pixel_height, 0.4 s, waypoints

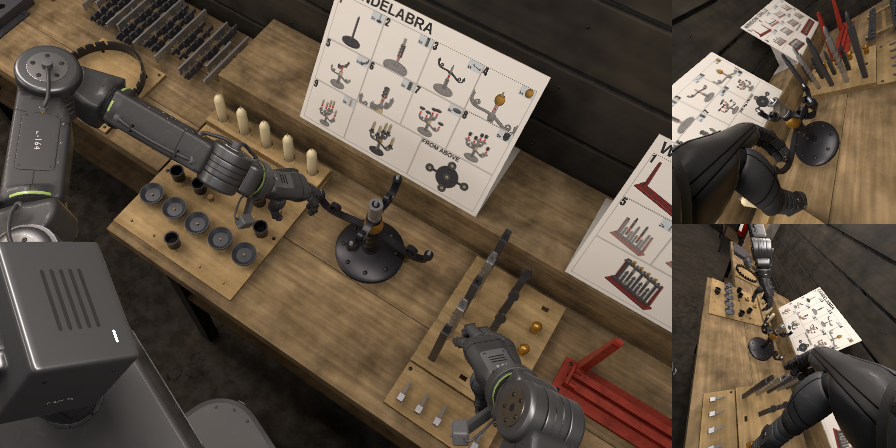R 190 866 220, 0 100 0, -18 0 98, 81, tips 13 -10 103, 18 89 104, 3 89 105, -11 90 102, -24 88 86. L -67 1014 552, 2 100 0, -96 2 -29, 46, tips 13 -10 104, 20 -68 105, 5 -68 105, -8 -34 53, -18 -33 49. Base. Camera 1190, 1 89 46, 100 -1 0

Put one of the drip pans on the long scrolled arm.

R469373324 L242243058499493502521t500510500i500489500m500489500r500500501l500500501 B500500500
